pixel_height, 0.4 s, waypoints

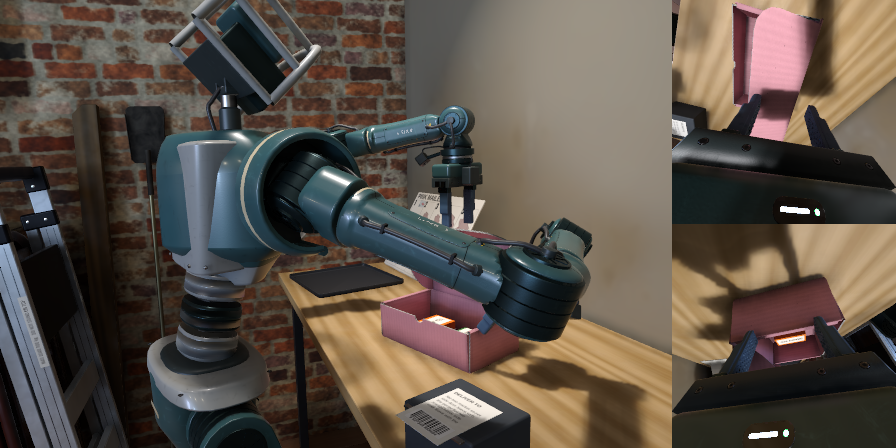R 298 317 820, -34 81 47, -81 0 -59, 80. L 258 141 961, 1 100 0, 81 0 59, 62. Base. Camera 404, -1 14 99, 100 4 0

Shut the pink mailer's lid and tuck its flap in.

R498323081499500499501 L441251201500500501501
